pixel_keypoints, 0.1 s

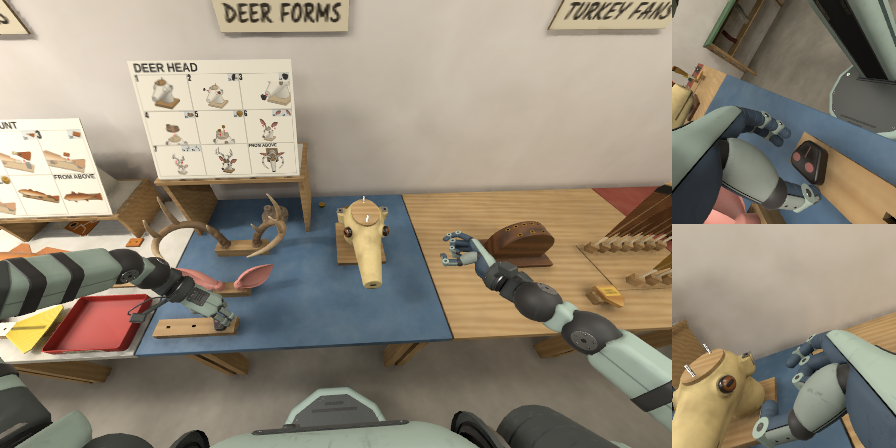R 262 57 559, -85 -7 52, 42 -69 59, 27, tips 13 12 91, 13 66 92, 5 37 62, -8 34 55. L -323 254 607, 0 67 74, -97 -19 17, 56, tips 13 -6 104, 19 -74 105, 5 -74 105, -8 -34 55. Base. Head -3 48. Camera 687, 0 -66 -75

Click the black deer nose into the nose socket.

R662542500602545496604520504t500500500i500500500m500500499r500500500 L364614520373636516394645519t500496500i500502500m500501500r500500500 B500500500
